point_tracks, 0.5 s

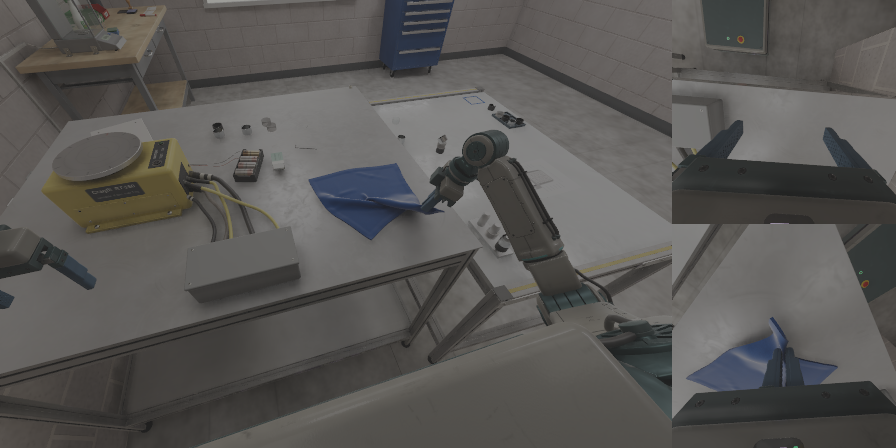R 248 -50 724, -32 52 79, -33 72 -61, 4. L -474 108 433, 0 65 76, -96 21 -18, 110. Camera 1490, 0 -65 -76
0: (455.7, 175.3, 0.629)
1: (426.3, 201.5, 0.732)
2: (425.2, 207.6, 0.717)
10: (-32.7, 246.5, 0.342)
11: (-2.7, 299.8, 0.421)
12: (89.6, 279.4, 0.445)

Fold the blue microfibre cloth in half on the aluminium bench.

0: (455.9, 175.6, 0.630)
1: (426.2, 202.1, 0.731)
2: (425.2, 207.0, 0.718)
10: (-41.4, 241.4, 0.334)
11: (-9.2, 296.7, 0.413)
12: (85.2, 276.0, 0.437)
